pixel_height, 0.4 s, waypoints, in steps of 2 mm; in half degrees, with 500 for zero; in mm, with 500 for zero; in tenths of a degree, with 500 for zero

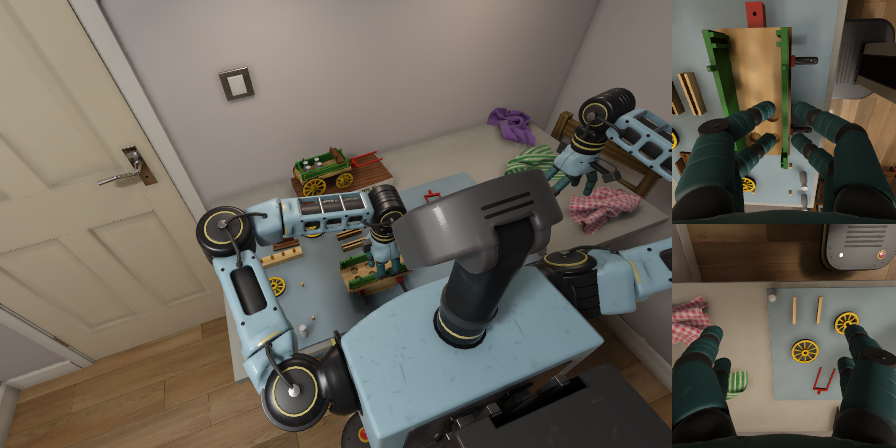R 492 594 599, 0 100 0, -94 0 -33, 112, tips 19 -66 131, 19 66 131, -19 66 131, -19 -66 131. L 55 695 483, -2 100 5, 30 6 -95, 15, tips 19 15 131, 19 -16 131, -19 -16 131, -19 16 131. Base. Camera 1629, -6 74 67, 100 8 0

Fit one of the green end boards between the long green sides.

R556193517500499500498t500506500i500494500m500494500r500506500 L380264471500500500500t500501500m500500500r500500500 B500500500
